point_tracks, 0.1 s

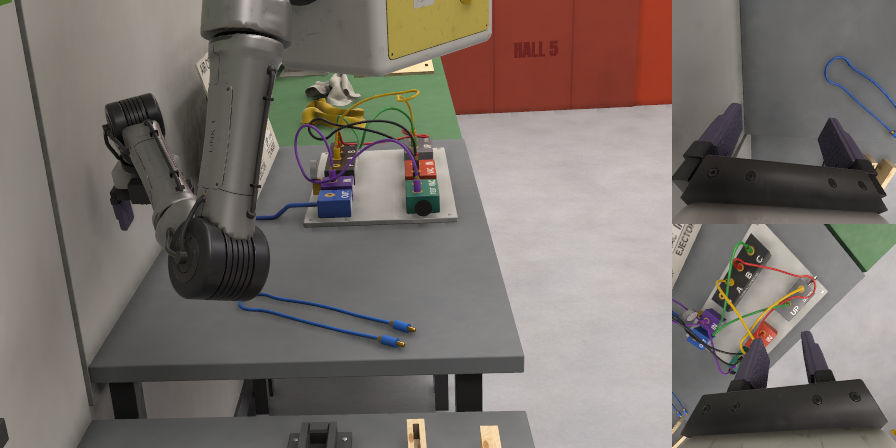R 190 -452 2085, -14 84 52, 66 -31 68, 42. L -283 -9 1432, 8 82 57, 99 0 -15, 94. Base. Camera 665, -6 -93 -35
0: (426.8, -23.3, 2.023)
1: (408.9, 30.0, 2.064)
2: (424.9, 25.7, 2.106)
10: (141.4, 151.8, 1.364)
11: (191.5, 217.1, 1.423)
12: (122.7, 217.0, 1.440)
base: (0.000, 0.000, 0.000)

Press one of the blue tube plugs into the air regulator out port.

0: (418.8, -20.4, 1.972)
1: (405.2, 35.9, 2.004)
2: (421.7, 31.6, 2.047)
10: (141.4, 151.7, 1.363)
11: (191.4, 217.1, 1.423)
12: (122.6, 216.9, 1.440)
